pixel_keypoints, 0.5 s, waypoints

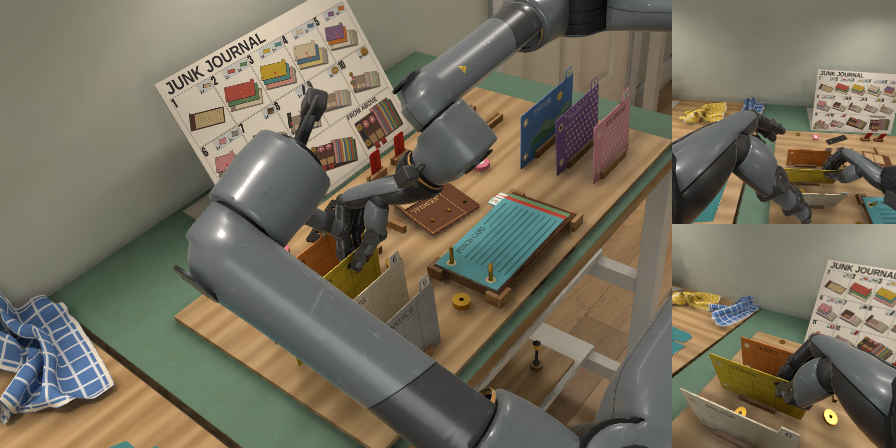R 23 48 1036, -19 94 29, -73 -33 59, 0, tips 16 41 123, 24 52 125, 6 53 124, -13 52 122. L -52 1 824, 44 27 85, 88 6 -48, 96, tips 17 13 122, 29 -106 123, 6 -107 125, -18 -107 121. Base. Camera 1581, -14 -78 -61

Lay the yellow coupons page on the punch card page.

R530364463517503464506495465t507536479i498476488m500491494r501492497 L387447500
